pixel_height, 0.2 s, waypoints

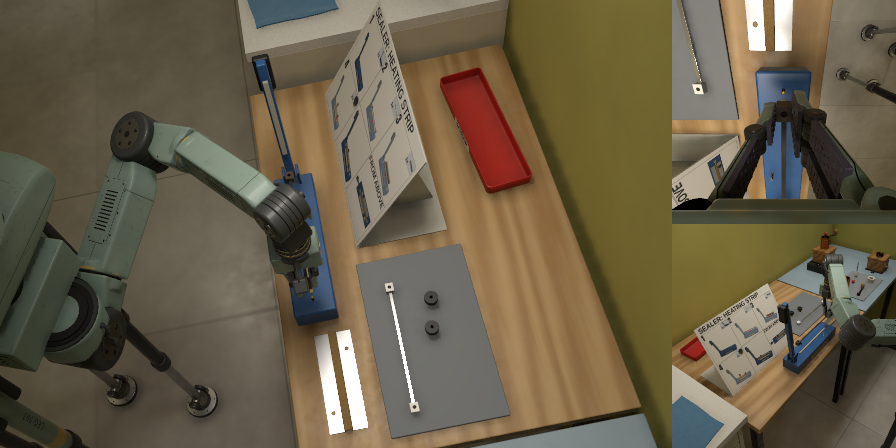R -198 1209 580, 0 100 0, -99 0 -17, 15. Base. Camera 1351, -10 86 50, 99 12 0

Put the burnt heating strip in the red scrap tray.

R302272175500498500485
